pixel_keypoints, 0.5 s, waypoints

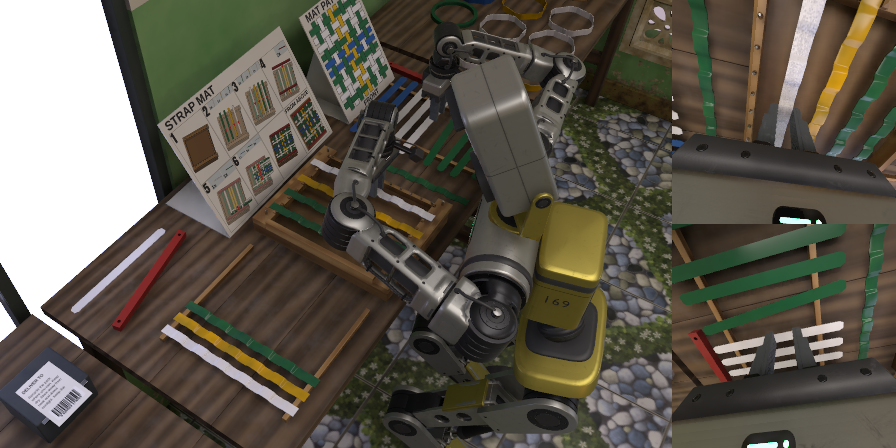R 250 -277 1717, 0 65 76, -56 63 -54, 25. L 90 -82 1580, 0 65 76, -56 63 -55, 18. Base. Camera 1206, 0 -65 -76

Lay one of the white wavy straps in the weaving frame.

R605272500 L542391505536454506543442504 B500500500
